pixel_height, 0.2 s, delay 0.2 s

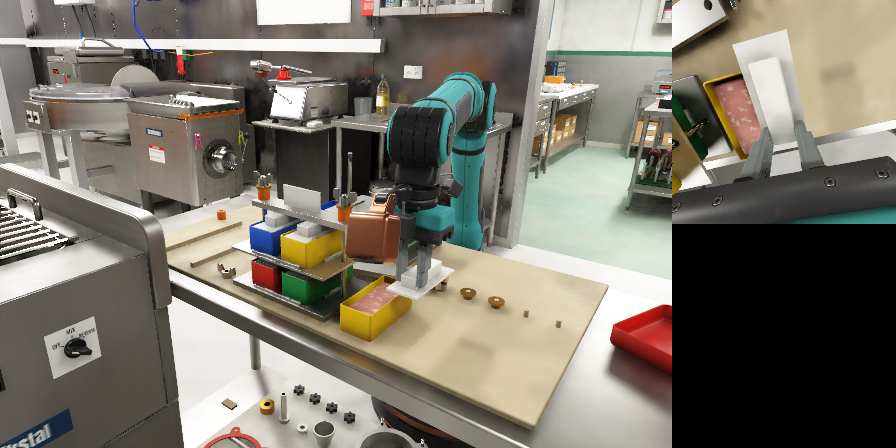R 124 346 706, 0 100 0, 77 -1 -63, 27. Base. Camera 465, 0 34 94, 100 -1 0

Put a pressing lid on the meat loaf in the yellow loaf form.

R388278105501497500473 B500500500
